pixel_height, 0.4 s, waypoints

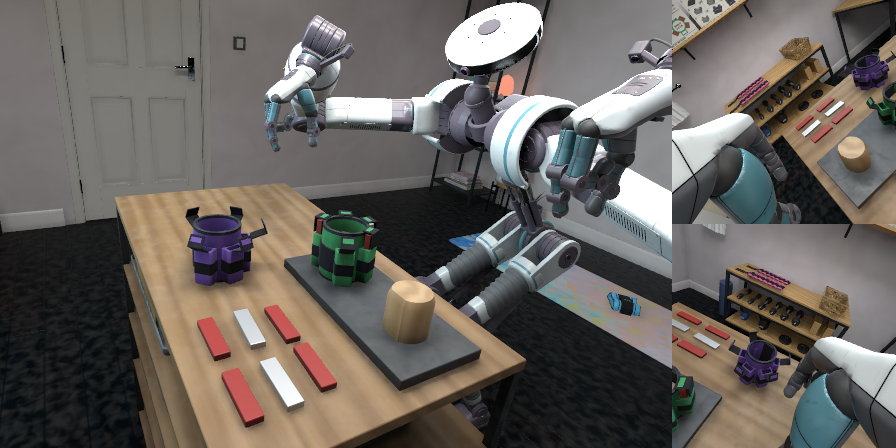R -79 224 989, 16 98 -13, -83 6 -56, 51, tips 22 5 153, 21 98 154, 9 54 93. L 327 159 522, 0 100 0, 94 0 33, 19, tips 22 -31 153, 22 -86 155, 8 -54 93. Camera 463, 4 39 92, 100 -10 0

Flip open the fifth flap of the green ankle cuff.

R298154223484478487480t500518500i501491500m500500501 L579201304500500500501t500500500i500500500m500500500
